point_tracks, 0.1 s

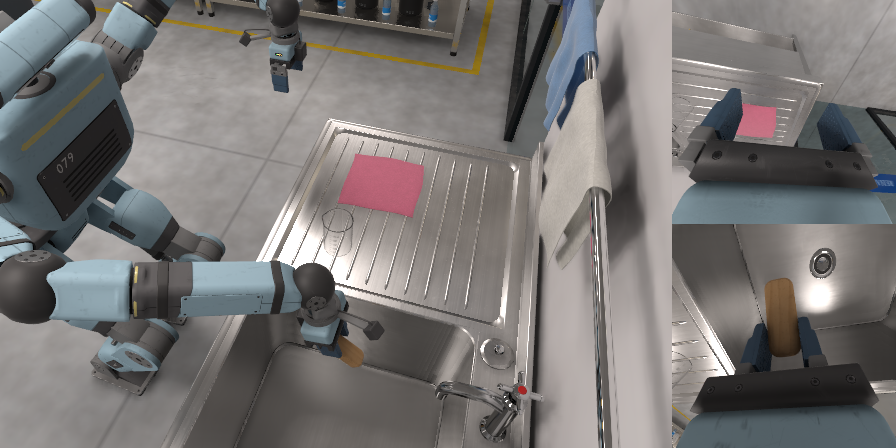R -3 220 921, 21 68 70, -29 73 -62, 35. L -122 -380 1254, 0 65 76, 29 -73 62, 94. Camera 1831, 0 -65 -76
0: (318.6, 303.7, 0.837)
1: (337.8, 327.0, 0.938)
2: (329.1, 352.6, 0.904)
10: (283.9, 30.5, 1.163)
11: (295.1, 63.0, 1.290)
12: (279.4, 87.1, 1.219)

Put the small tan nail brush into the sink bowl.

0: (318.2, 308.2, 0.848)
1: (336.4, 333.0, 0.946)
2: (329.5, 353.7, 0.919)
10: (283.9, 30.6, 1.162)
11: (295.2, 63.1, 1.289)
12: (279.4, 87.2, 1.219)
